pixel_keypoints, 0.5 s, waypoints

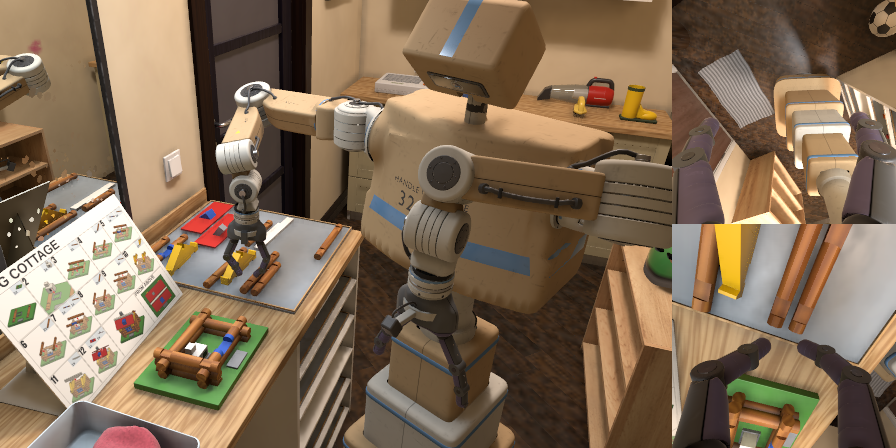R -219 117 1369, -6 87 48, 100 7 0, 26, tips 0 -21 146, 0 21 147. L 121 215 805, -3 88 48, -72 -35 60, 126, tips 0 75 146, 0 -74 147. Base. Camera 841, 3 -88 -48

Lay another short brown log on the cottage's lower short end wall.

R429503554420561556439567546t500500500i500500500 L590619500 B500500500
